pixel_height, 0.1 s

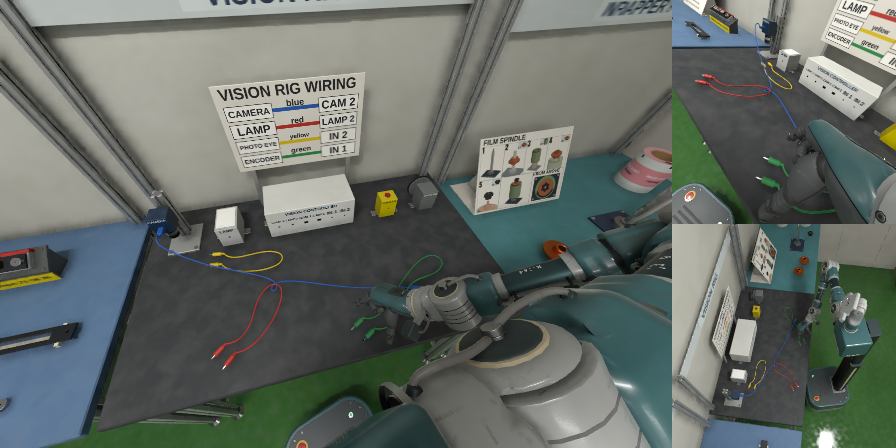R 86 610 201, -26 94 -22, -64 0 77, 71, tips 15 -12 123, 16 104 124, 6 43 74, -10 40 63, -21 39 58. Base. Camera 691, 0 77 64, 100 0 0

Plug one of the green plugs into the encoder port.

R371320078500500500488t500510501i500489501m500500500r500500502l500500502 B500500500
